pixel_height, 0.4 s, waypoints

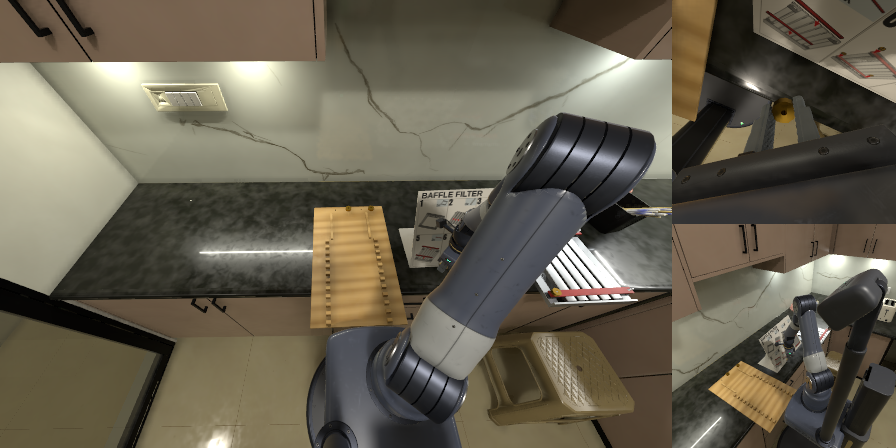R 361 674 358, 0 100 1, 71 0 70, 24. Base. Head 0 52. Camera 787, 0 78 62, 100 0 0

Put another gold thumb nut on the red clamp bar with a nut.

R489269108500498499476 B500500500 E500500
